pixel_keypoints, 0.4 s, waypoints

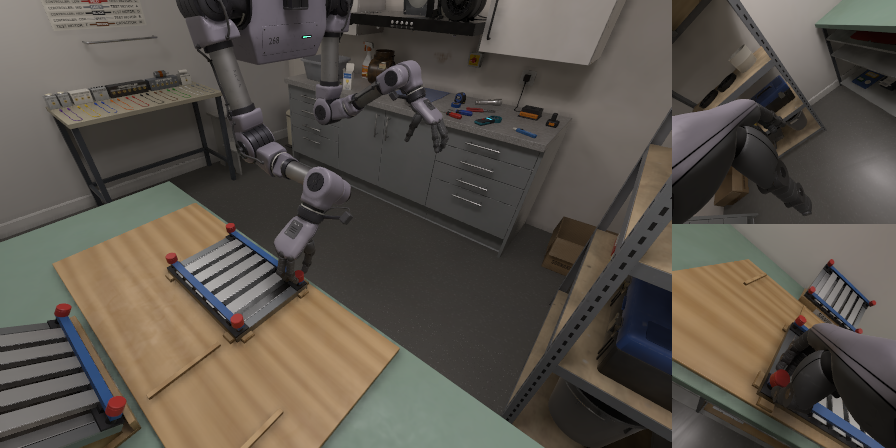R -90 120 784, -2 80 59, -66 44 -61, 22, tips 14 28 124, 22 64 125, 5 65 125, -12 43 56, -28 40 51. L 288 -268 1076, -2 80 60, -75 -41 53, 96, tips 15 12 123, 26 -105 124, 5 -106 125, -16 -106 122, -40 -102 103. Base. Camera 634, 2 -80 -60

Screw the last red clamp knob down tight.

R459514502465561512459583492t500494500i501507500m500505500r500499505l501498506 L592324500t500500500
